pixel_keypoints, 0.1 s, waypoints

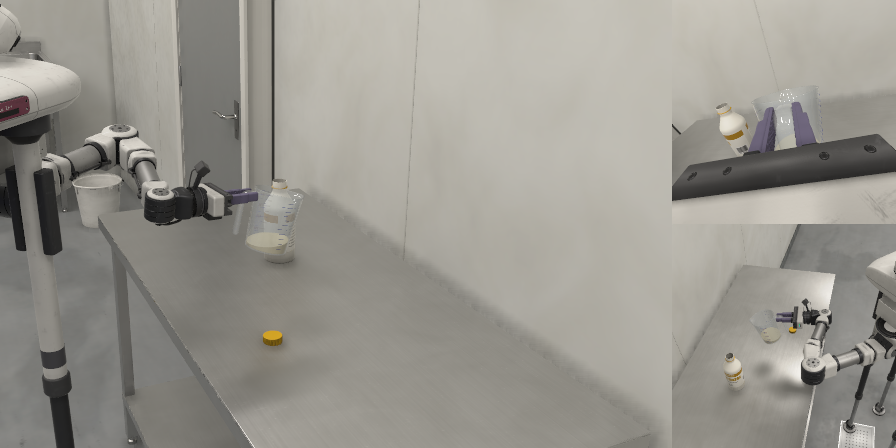R -202 -68 1900, 82 -13 56, 57 30 -77, 22. Camera 899, 3 -93 -35

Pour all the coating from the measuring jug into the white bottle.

R364453506408444503412448512
